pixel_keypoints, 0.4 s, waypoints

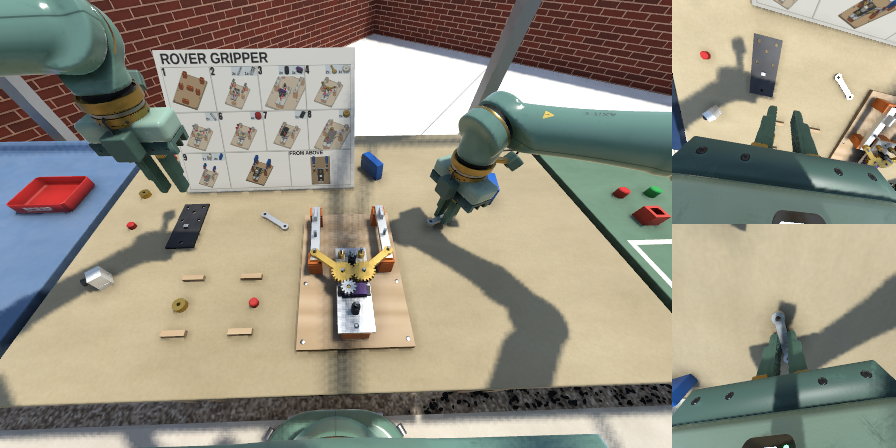R 236 -19 530, 0 62 78, 40 72 -57, 11. L -280 -69 414, 0 63 78, 100 -3 2, 21. Base. Camera 432, 0 -62 -78

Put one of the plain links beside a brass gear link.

R638390408608460421614470431 L289337500 B500500500
